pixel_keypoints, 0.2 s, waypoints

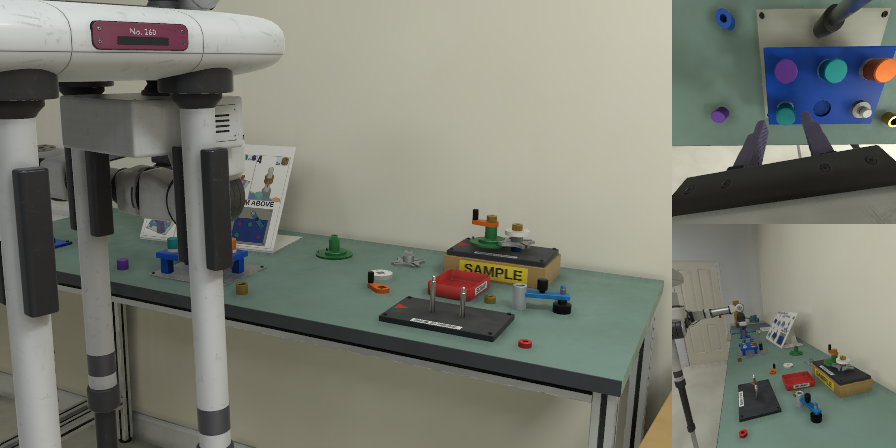R -386 11 1756, 0 98 22, 96 6 -27, 46. Base. Camera 500, 1 -98 -21

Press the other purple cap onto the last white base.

R318422505307496504333499506 B500500500
